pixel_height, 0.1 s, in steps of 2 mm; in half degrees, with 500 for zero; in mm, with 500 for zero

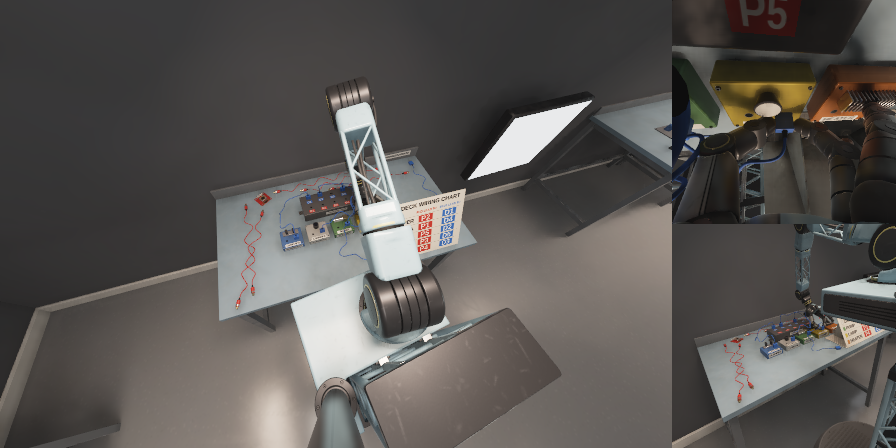R 182 974 669, 33 82 -47, 92 -16 37, 23, tips 0 -23 175, 30 107 170, 0 23 178, -30 95 176. Camera 1890, 0 85 53, 100 0 0

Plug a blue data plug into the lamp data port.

R369213458499500501499t500499500i500499500m500499499r500500499
